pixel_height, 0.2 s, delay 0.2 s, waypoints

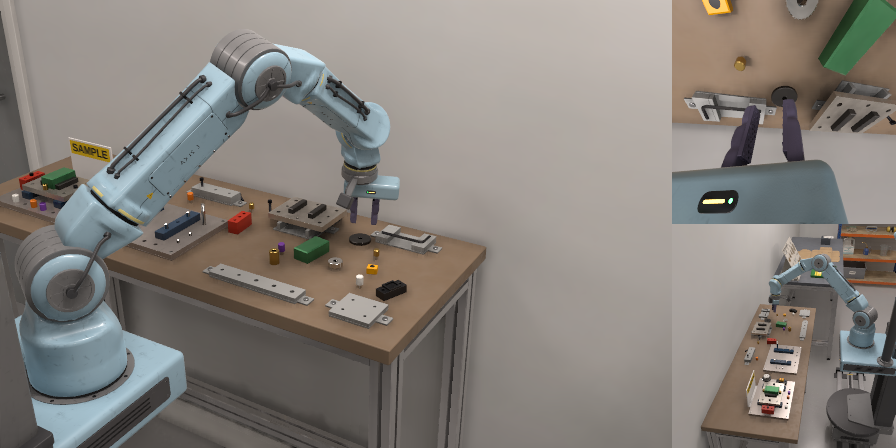R 38 663 1410, -5 99 11, -99 -6 9, 28. Base. Camera 743, 0 43 90, 100 0 0

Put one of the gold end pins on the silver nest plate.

R364222074490528498497 B500500500
